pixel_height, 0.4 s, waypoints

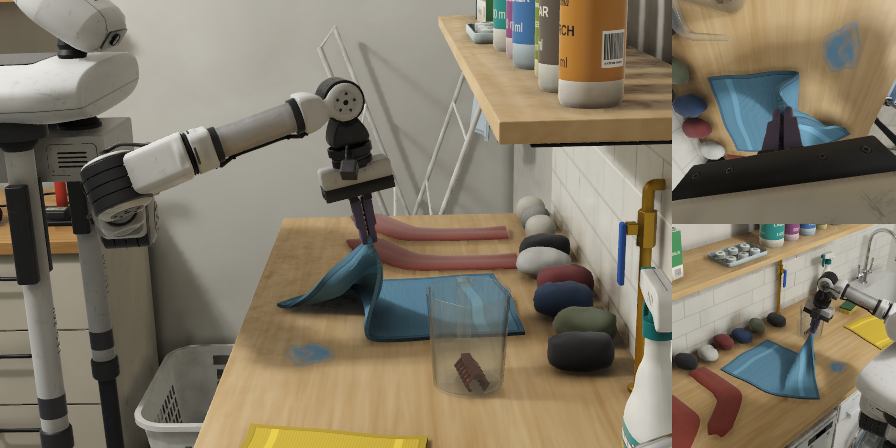R 34 455 1548, 17 99 3, -97 17 -17, 3. Camera 628, -1 27 96, 100 4 0

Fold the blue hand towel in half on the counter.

R428241159500534496497
